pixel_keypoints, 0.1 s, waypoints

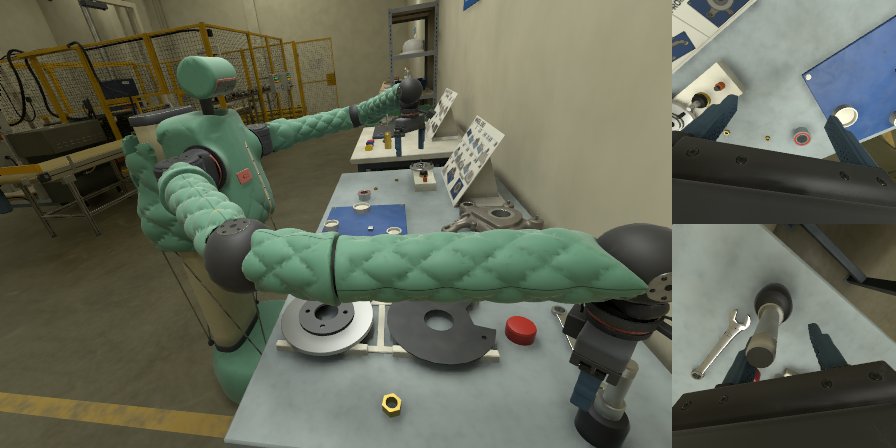R 361 226 431, 12 88 46, -77 38 -52, 60. L 286 -287 1169, 12 88 46, -82 35 -46, 110. Base. Camera 535, -12 -88 -45

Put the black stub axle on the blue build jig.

R797649473776716478758772475 L572339500 B500500500
